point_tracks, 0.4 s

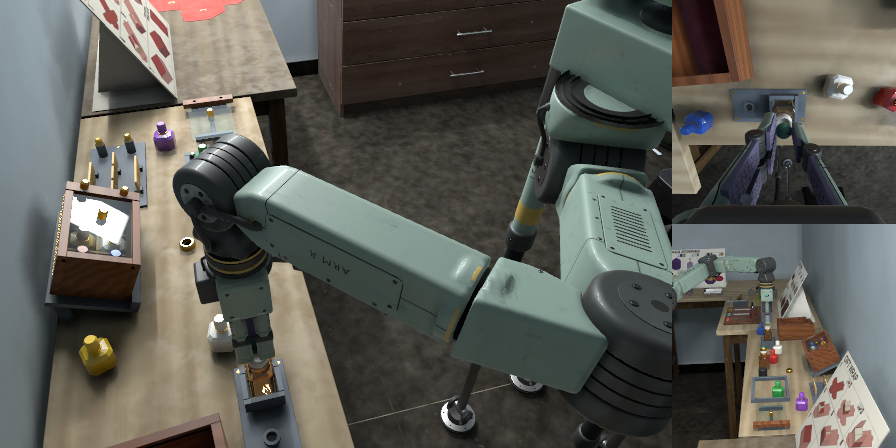R -101 140 681, 0 73 69, -25 -66 70, 18. Camera 699, 0 -72 -69
0: (239.9, 272.6, 0.599)
1: (254.3, 351.3, 0.668)
2: (249.6, 325.8, 0.695)

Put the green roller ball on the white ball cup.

0: (240.5, 275.2, 0.601)
1: (254.5, 352.2, 0.671)
2: (250.1, 328.7, 0.696)
